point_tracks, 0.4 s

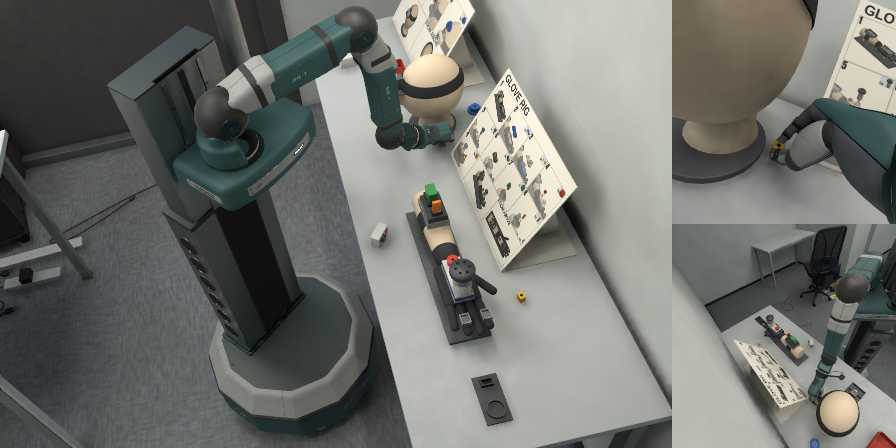R 302 -237 1896, 29 20 94, 93 -29 -23, 1, tips 15 35 124, 16 59 125, 7 44 68. Base. Camera 1383, -13 -62 -78
0: (434.6, 125.9, 1.784)
1: (437.4, 141.1, 1.898)
2: (444.7, 138.7, 1.893)
3: (0.015, 0.035, 0.124)
4: (0.016, 0.059, 0.125)
5: (0.007, 0.044, 0.068)
base: (0.000, 0.000, 0.000)

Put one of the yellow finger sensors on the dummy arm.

0: (435.0, 112.2, 1.726)
1: (438.7, 128.7, 1.841)
2: (445.7, 126.4, 1.836)
3: (0.016, 0.047, 0.121)
4: (0.018, 0.049, 0.121)
5: (0.007, 0.044, 0.063)
